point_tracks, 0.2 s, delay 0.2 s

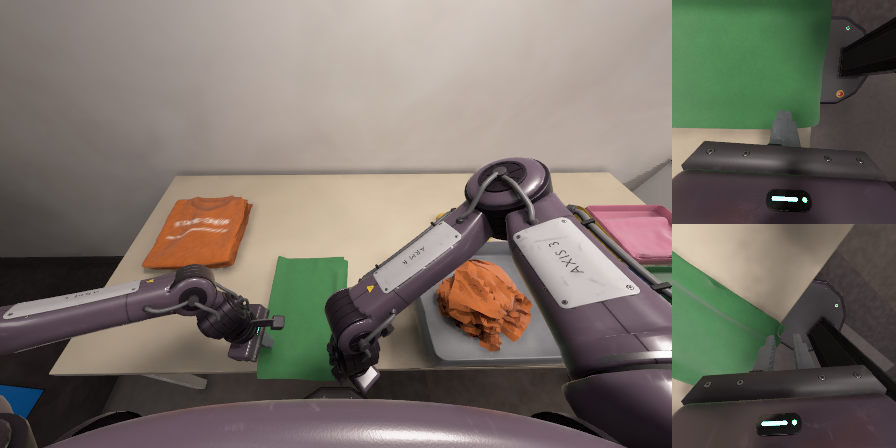R 33 346 571, 0 64 77, 67 57 -48, 24. L -173 302 611, 21 63 75, -9 78 -62, 0. Base. Head 0 50. Camera 724, 0 -64 -77
0: (351.7, 357.9, 0.479)
1: (342.6, 360.6, 0.581)
2: (355.5, 376.7, 0.560)
10: (243.9, 327.7, 0.520)
11: (266.1, 346.0, 0.604)
12: (268.1, 337.5, 0.617)
base: (0.000, 0.000, 0.000)
head: (0.001, 0.874)

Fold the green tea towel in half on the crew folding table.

0: (351.9, 357.5, 0.474)
1: (342.8, 360.4, 0.577)
2: (355.9, 376.6, 0.555)
10: (243.0, 325.8, 0.516)
11: (265.4, 344.7, 0.600)
12: (267.6, 336.1, 0.612)
